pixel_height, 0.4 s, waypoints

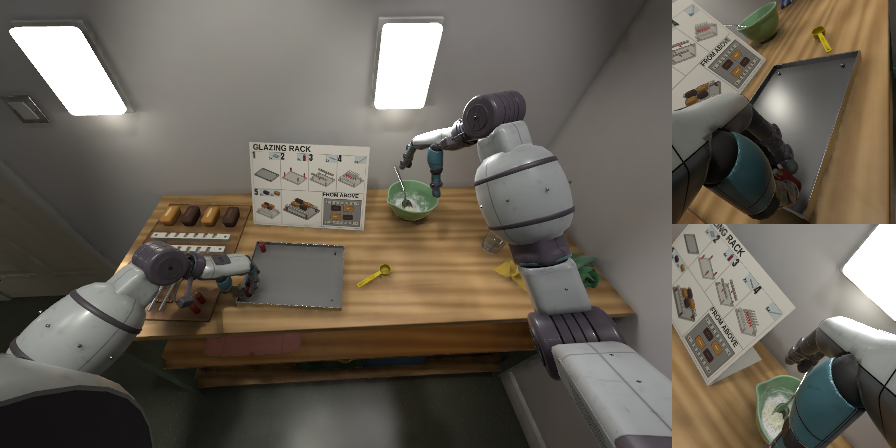R 240 445 600, 0 100 0, -43 0 90, 119, tips 21 -14 152, 30 130 154, 6 130 155. L -264 677 373, 4 100 -1, -75 2 -66, 7, tips 22 -43 153, 33 -70 154, 9 -71 154. Base. Camera 727, 0 73 68, 100 0 0

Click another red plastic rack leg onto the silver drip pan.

R419176281t500500500i500500500m500500500 L245288049500500500493t502484495i498509496m499508497 B500500500
